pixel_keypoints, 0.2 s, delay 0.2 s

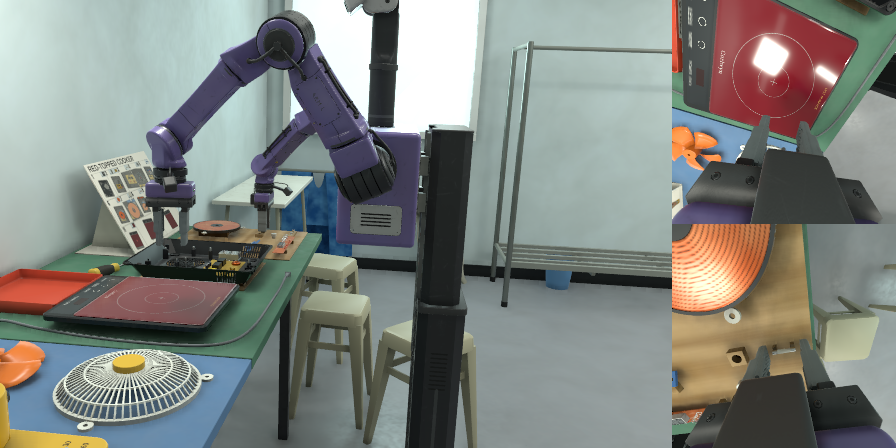R -252 8 2147, -3 97 22, 11 -22 97, 44. L -349 32 1307, -4 98 22, 100 2 7, 40. Base. Camera 510, 4 -97 -22

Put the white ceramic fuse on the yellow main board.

R428452500427503510429501490 B500500500
